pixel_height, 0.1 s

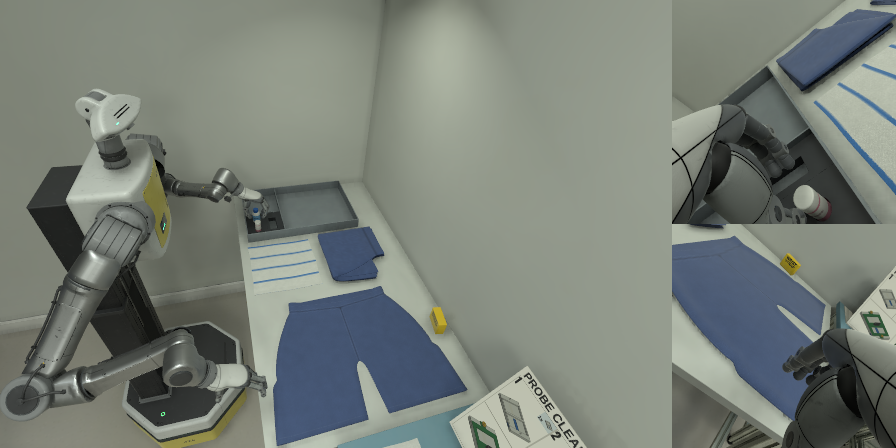R -209 1031 461, 5 100 -5, 96 -4 27, 104, tips 9 -10 133, 25 112 135, 7 113 135, -11 113 131. L -299 1046 1265, 4 100 1, -97 4 -26, 41, tips 14 -22 135, 25 -79 135, 7 -80 135, -11 -81 131. Base. Camera 1159, 4 65 76, 100 -6 0

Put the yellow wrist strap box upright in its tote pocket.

R250376131496486497500 L255209138500500500500t500500500i500500500r500501500 B500500500
